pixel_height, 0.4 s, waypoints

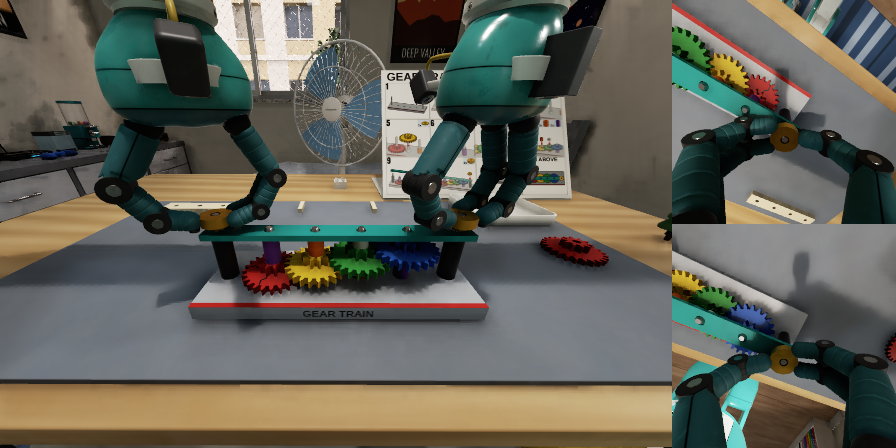R 114 91 188, 0 100 0, 89 0 46, 20, tips 0 -21 129, 12 15 130, -12 17 130. L -108 93 187, 0 100 0, -87 0 -49, 20, tips 0 22 129, 12 -14 131, -12 -16 131. Base. Head 0 26. Camera 171, 0 44 90, 100 0 0

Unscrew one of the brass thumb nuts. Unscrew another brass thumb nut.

R457223080500391500485t500507496i500494497m500493497 L218225079500390500485t500493497i500507497m500508497 B500500500 E501500
